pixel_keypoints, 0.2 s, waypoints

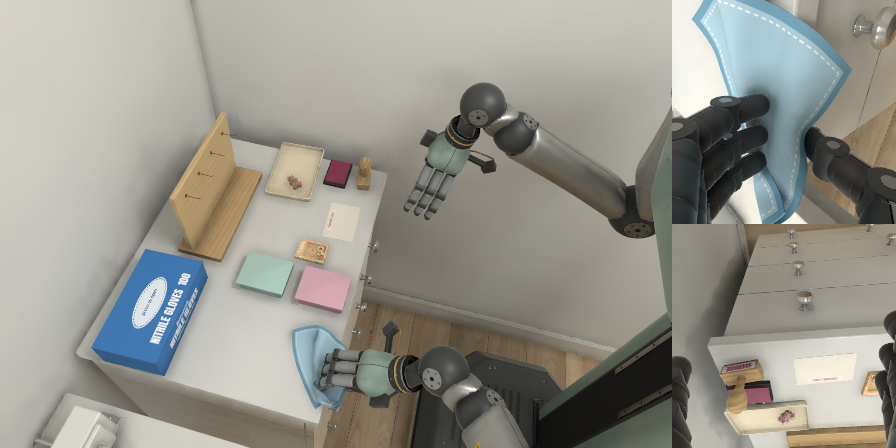R 189 -88 1044, -28 51 82, -26 78 -57, 126, tips 0 -75 145, 23 74 147, 0 74 147, -23 74 147. L 0 287 911, -71 26 65, 66 57 49, 19, tips 0 19 145, 23 -19 147, 0 -19 146, -23 -19 147. Camera 1714, 4 -59 -81

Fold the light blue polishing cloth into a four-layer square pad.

R614384500 L549724499505736498493724501t500498499i500502500m500502500r500502499
